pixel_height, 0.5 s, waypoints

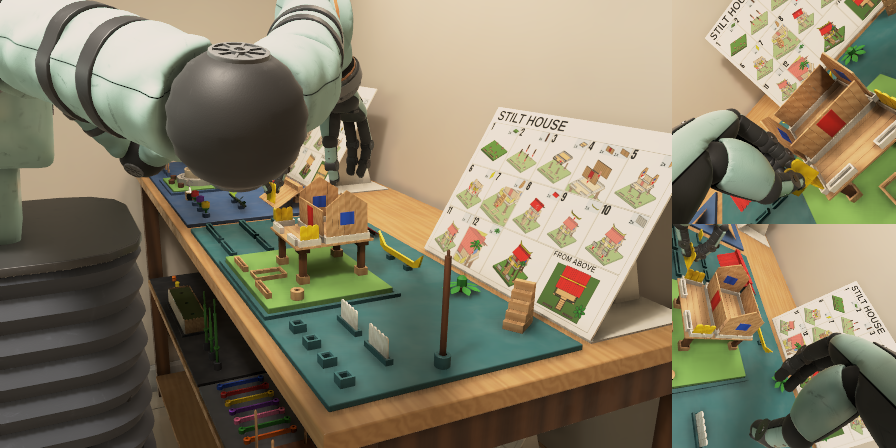R 12 160 784, 0 100 1, 48 -1 88, 40, tips 13 13 104, 18 66 105, 3 65 106. L -104 232 1007, 6 100 3, -91 6 -40, 0, tips 13 -34 104, 17 -45 105, 4 -44 105. Base. Camera 388, 0 28 96, 100 0 0

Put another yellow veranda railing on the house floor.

R344170228500500500501t500500500i500500500m500500500 L284194156500499499500t501492497i500504499m500503499 B500500500
